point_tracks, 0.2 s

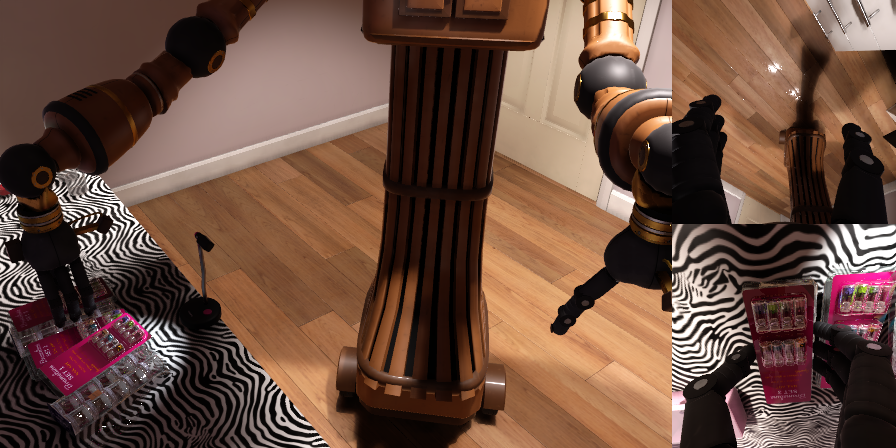R -429 121 1068, 2 84 54, 58 43 -69, 59, tips 0 -39 145, 23 38 146, 0 38 146, -23 38 146. L 349 128 807, 1 83 56, -99 -9 14, 126, tips 0 76 145, 23 -74 147, 0 -74 147, -23 -74 147. Camera 744, -1 -83 -56
0: (46.4, 236.6, 1.003)
1: (58.2, 286.7, 1.095)
2: (73.0, 312.1, 1.041)
3: (0.000, -0.039, 0.145)
4: (0.023, 0.038, 0.146)
5: (0.000, 0.038, 0.146)
6: (-0.023, 0.038, 0.146)
10: (650.4, 248.3, 0.740)
11: (562.1, 322.5, 0.817)
12: (689.2, 335.8, 0.797)
13: (0.000, 0.076, 0.145)
14: (0.023, -0.074, 0.147)
15: (0.000, -0.074, 0.147)
16: (-0.023, -0.074, 0.147)

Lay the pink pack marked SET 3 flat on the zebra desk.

0: (45.7, 233.9, 1.001)
1: (58.9, 286.5, 1.089)
2: (71.0, 307.2, 1.044)
3: (0.000, -0.027, 0.143)
4: (0.023, 0.031, 0.145)
5: (0.000, 0.031, 0.146)
6: (-0.023, 0.031, 0.146)
10: (650.4, 248.2, 0.740)
11: (562.1, 322.4, 0.817)
12: (689.2, 335.7, 0.797)
